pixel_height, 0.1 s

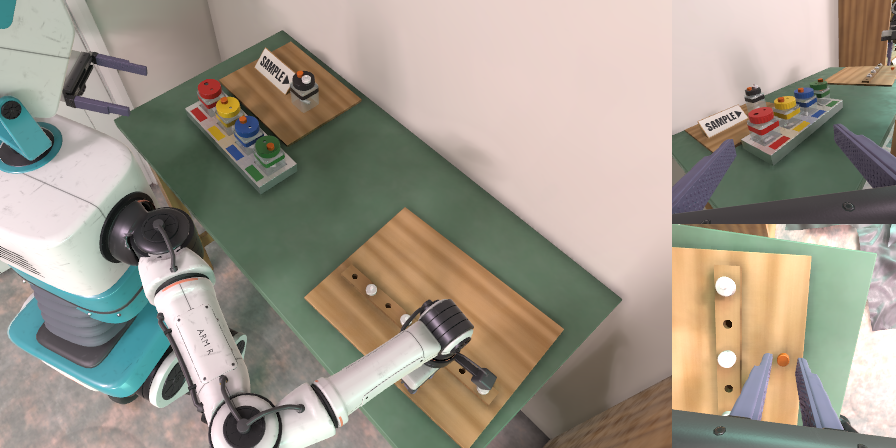R 151 949 269, -1 100 0, -77 0 -64, 31. L -489 878 940, 97 21 -10, -10 0 -100, 128. Base. Camera 996, 0 84 54, 100 0 0

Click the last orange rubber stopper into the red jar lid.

R419378040500500500500 L132089118 B500500500
